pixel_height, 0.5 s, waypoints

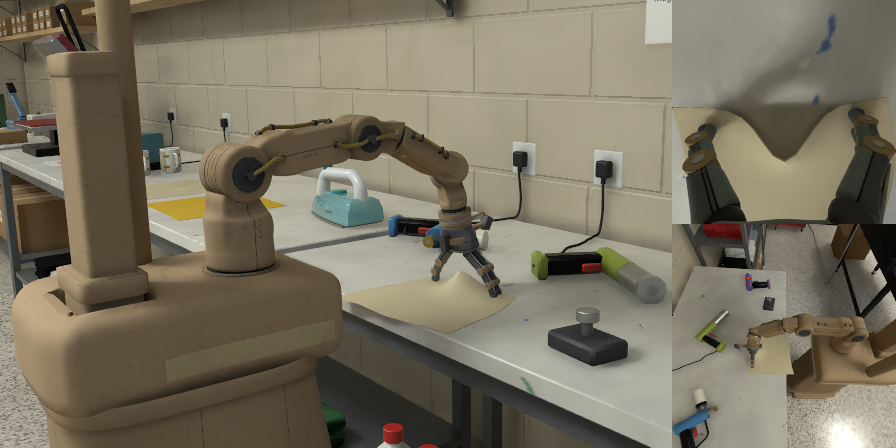R 228 438 1498, 14 98 10, 65 -1 -76, 106, tips 0 -75 114, 10 68 119, -10 74 115. Camera 445, -1 20 98, 100 4 0

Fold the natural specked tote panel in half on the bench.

R464286005499500500500t500503504i500503500m500497503
